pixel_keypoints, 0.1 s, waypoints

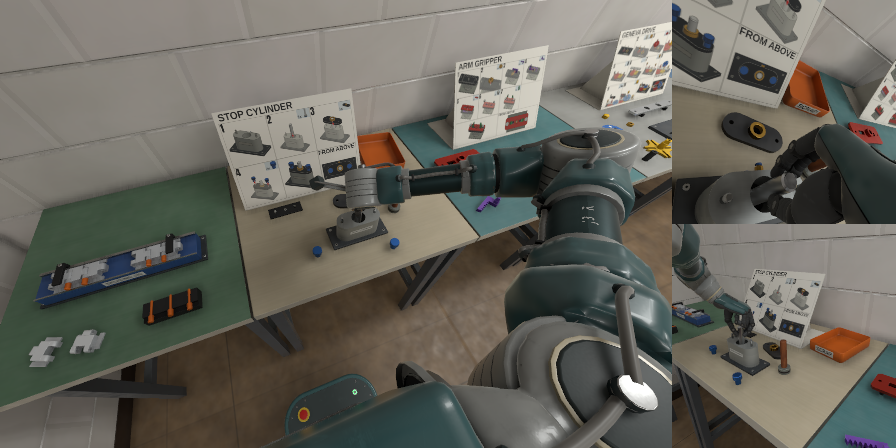R 66 -41 709, 1 58 82, 24 -79 56, 11, tips 15 33 124, 24 60 125, 6 58 125, -10 43 56, -22 42 51. Base. Head -20 55. Camera 671, 0 -57 -82

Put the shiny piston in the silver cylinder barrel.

R526432501521481506522474497t501500500i500500501m500500501r500499500l500500500 B500501500
